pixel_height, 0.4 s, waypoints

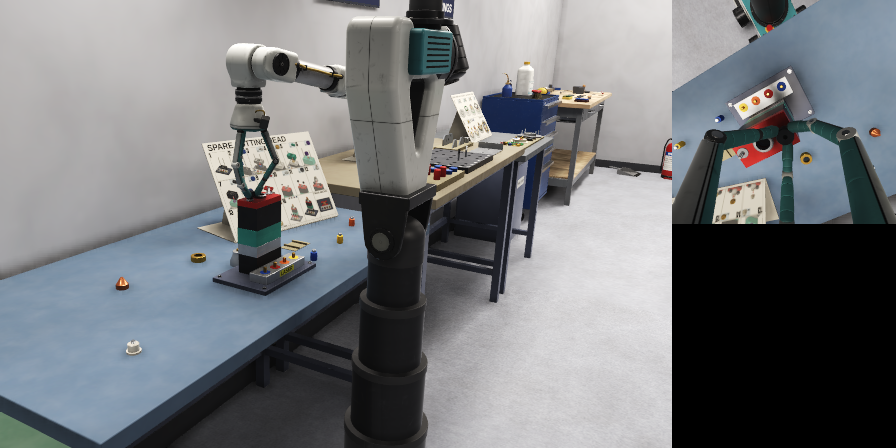R -191 333 1343, 0 100 0, -100 0 -4, 17, tips 0 -14 199, 16 2 199, -9 11 199. Base. Camera 548, 1 29 96, 100 -3 0

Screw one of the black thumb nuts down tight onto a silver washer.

R249190216500614501511t500527489i460490482m526473484 B500500500
